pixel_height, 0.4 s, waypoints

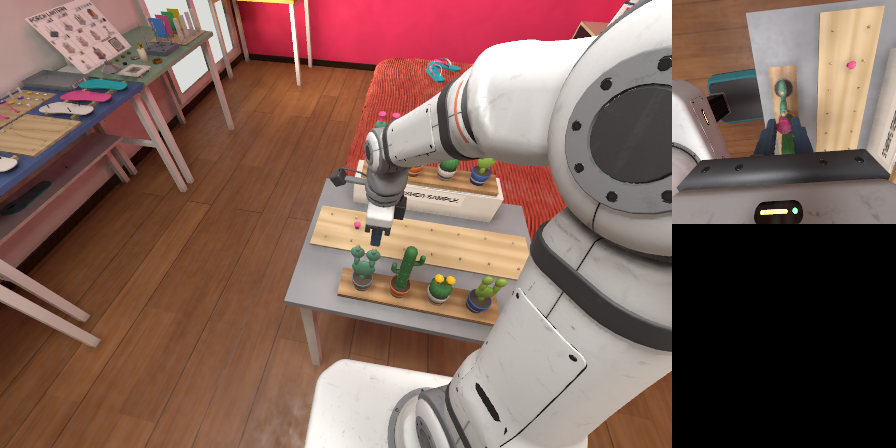R 88 509 390, 0 100 0, 21 0 98, 22. Base. Camera 752, 0 77 64, 100 0 0

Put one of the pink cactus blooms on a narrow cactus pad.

R375235240500500500495 B500500500
